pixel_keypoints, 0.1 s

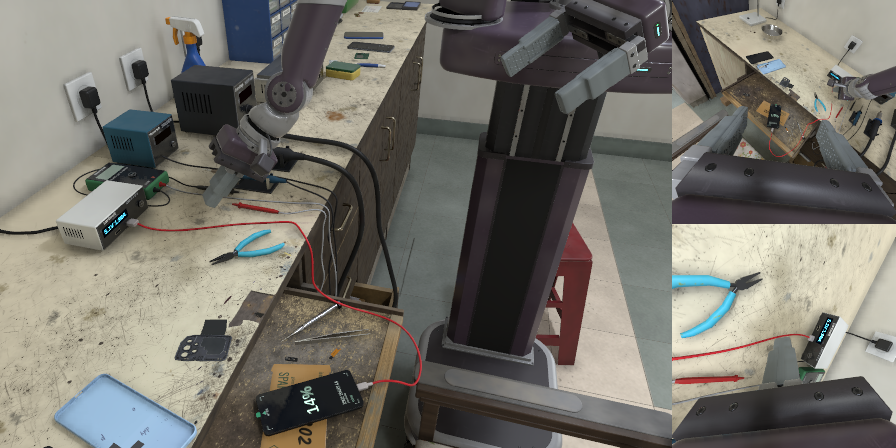R -210 -46 855, -62 71 35, -69 -28 -67, 0. L 230 -165 569, -80 59 15, -30 -60 74, 94. Camera 1437, -1 -82 -58

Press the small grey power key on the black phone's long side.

R434380477397465478388461476 L807182487683261480752320478
